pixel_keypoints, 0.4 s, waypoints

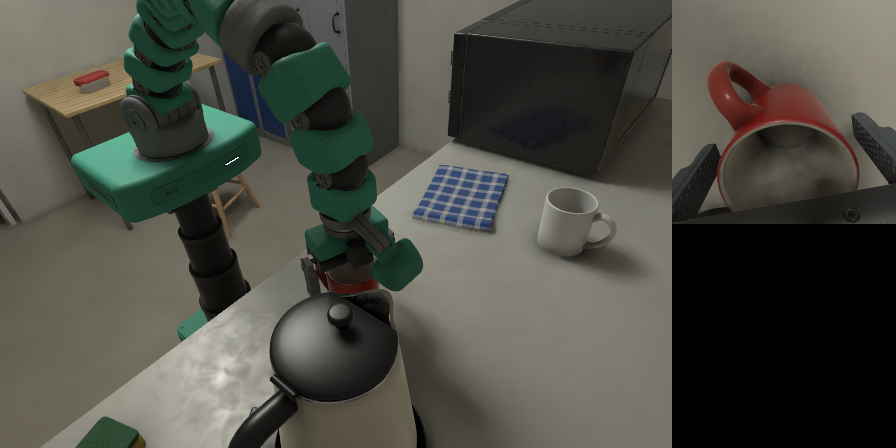R 25 96 666, 9 79 60, 88 -34 32, 110. Camera 1438, -10 -79 -61

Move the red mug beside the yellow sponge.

R510499500494605513536577487
